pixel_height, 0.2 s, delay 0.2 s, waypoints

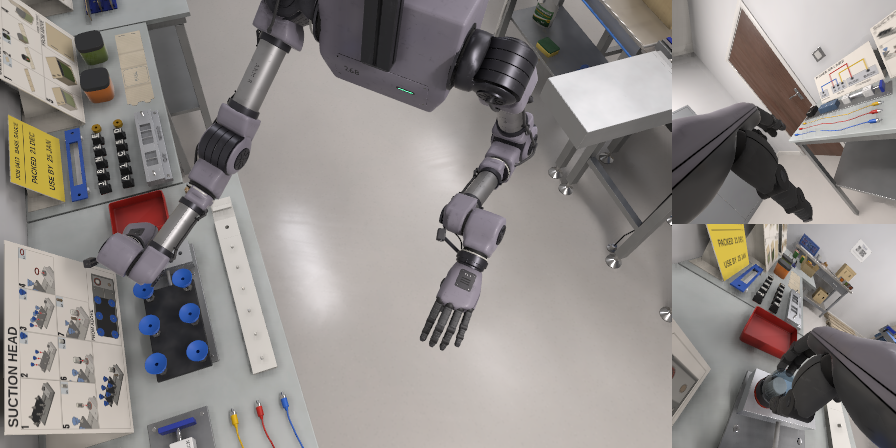R -475 1211 615, -1 100 0, -11 0 99, 36, tips 12 20 124, 23 70 125, 5 73 126, -12 43 55, -28 40 51. L 221 1086 390, -23 86 -45, 39 50 77, 96, tips 15 12 123, 26 -105 124, 5 -106 125, -16 -106 122, -40 -102 103. Base. Camera 1306, 1 87 50, 100 -1 0

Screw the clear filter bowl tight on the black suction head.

R143252096500501499503t499498500i500502500m500502500r500499501l500499500 L435321221 B500501500
